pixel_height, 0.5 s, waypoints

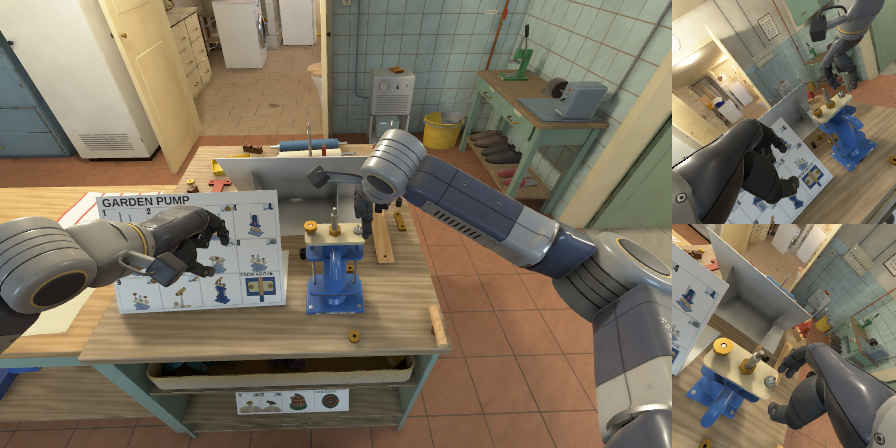R 58 430 464, 0 100 -1, -2 1 100, 45, tips 15 17 124, 24 77 125, 6 77 125, -10 40 66, -21 39 60. L -196 385 338, 18 95 26, -24 29 -93, 24, tips 15 -19 124, 15 -74 125, 7 -43 75, -10 -40 66, -22 -39 59. Base. Head 0 43. Camera 715, 0 68 73, 100 0 0

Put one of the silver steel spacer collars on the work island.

R359219285501500500499t500499500i500499500m500499500r500501500l500500500 L215254331500500500499t500499500i500500500m500500500r500500500l500500499 B500500500 E499500
